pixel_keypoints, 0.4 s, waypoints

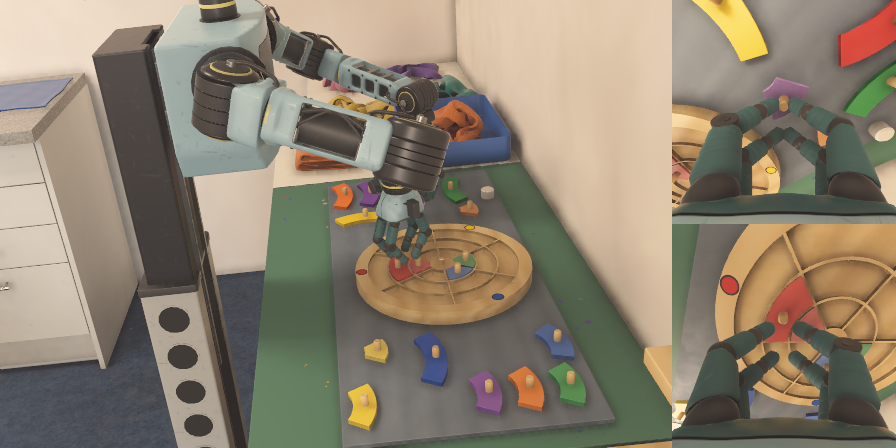R 129 53 1488, 11 88 46, 84 -33 44, 17, tips 19 -17 131, 19 17 131, -19 13 130, -19 -13 130. L 193 -69 1731, 10 89 45, 68 -39 62, 7, tips 19 11 130, 19 -12 130, -19 -6 128, -19 6 128. Base. Camera 812, -10 -89 -45

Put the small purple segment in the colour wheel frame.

R561452499557543498575532500t500499500i500501500m500504501r500496501 L582377500588450499583455501t500495498i500508497m500502499r500498499 B500500500
